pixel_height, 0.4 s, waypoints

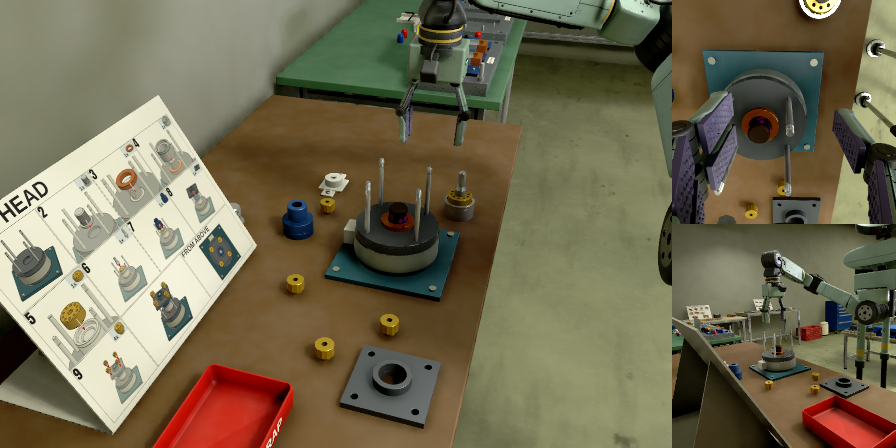R 151 436 933, 0 100 1, 95 0 -31, 73. Base. Camera 643, 0 55 84, 100 1 0

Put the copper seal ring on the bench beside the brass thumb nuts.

R402156191500500500500 B500500500
